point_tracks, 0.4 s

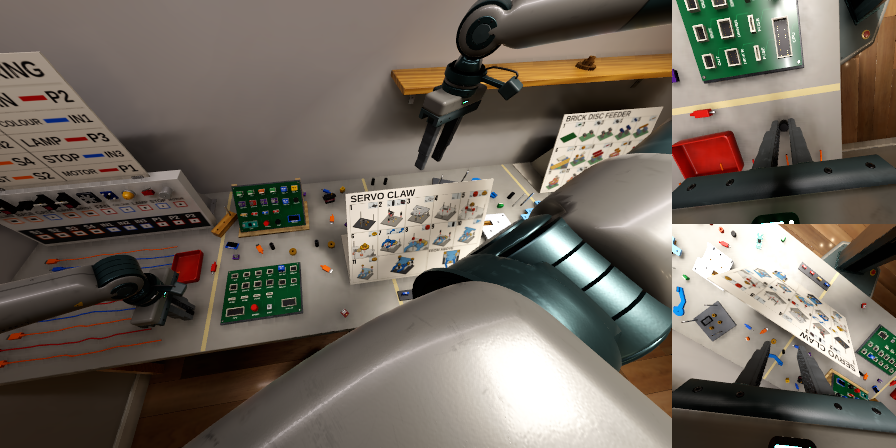R 236 -164 568, 0 59 81, -84 44 -32, 50. L -432 257 653, -1 59 81, 14 80 -58, 17. Base. Head -33 54. Camera 698, 0 -59 -81
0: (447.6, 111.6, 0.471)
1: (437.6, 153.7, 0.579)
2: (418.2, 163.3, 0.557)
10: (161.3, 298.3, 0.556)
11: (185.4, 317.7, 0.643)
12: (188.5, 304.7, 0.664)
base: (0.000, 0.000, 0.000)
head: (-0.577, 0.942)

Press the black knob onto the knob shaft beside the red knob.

0: (447.5, 111.6, 0.471)
1: (437.5, 153.7, 0.579)
2: (418.1, 163.3, 0.557)
10: (151.9, 292.8, 0.523)
11: (179.4, 310.9, 0.615)
12: (181.4, 303.5, 0.627)
